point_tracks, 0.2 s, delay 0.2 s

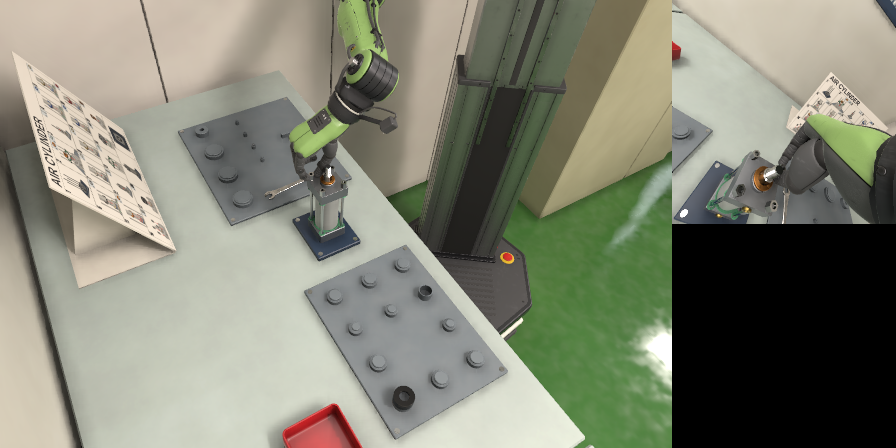R -46 -95 1014, -8 56 82, -92 28 -29, 0, tips 16 36 123, 16 58 125, 6 45 63, -10 43 56. Base. Camera 881, 3 -64 -77
0: (314.2, 127.5, 0.915)
1: (315.9, 171.2, 1.017)
2: (305.9, 173.9, 1.011)
3: (0.016, 0.036, 0.123)
4: (0.016, 0.058, 0.125)
5: (0.006, 0.045, 0.063)
6: (-0.010, 0.043, 0.056)
base: (0.000, 0.000, 0.000)

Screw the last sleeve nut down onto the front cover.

0: (314.1, 127.5, 0.916)
1: (316.9, 170.8, 1.018)
2: (304.6, 174.1, 1.011)
3: (0.016, 0.033, 0.124)
4: (0.016, 0.061, 0.125)
5: (0.006, 0.045, 0.064)
6: (-0.010, 0.042, 0.057)
